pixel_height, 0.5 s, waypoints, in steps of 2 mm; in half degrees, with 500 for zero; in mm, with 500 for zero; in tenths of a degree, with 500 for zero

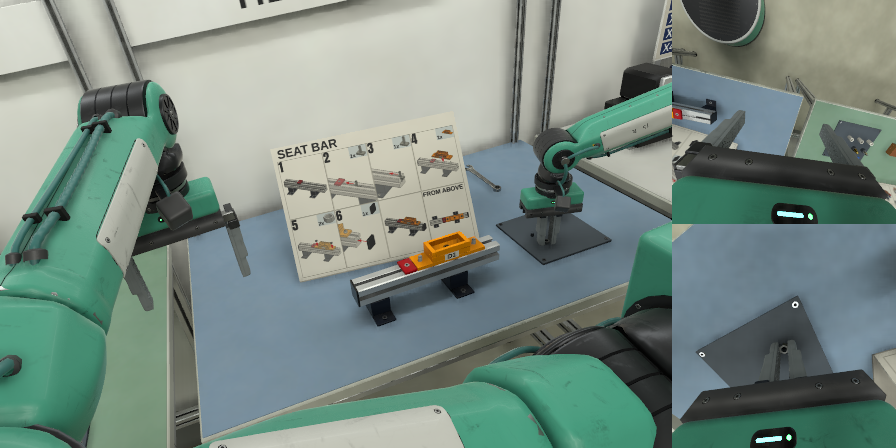R 364 641 838, 0 100 0, -100 0 0, 12. L -227 341 446, 0 100 0, -93 0 -36, 110. Base. Camera 1520, -8 54 84, 99 15 0

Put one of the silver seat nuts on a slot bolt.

R543220465500501501488 L195280589500500500500 B500500500
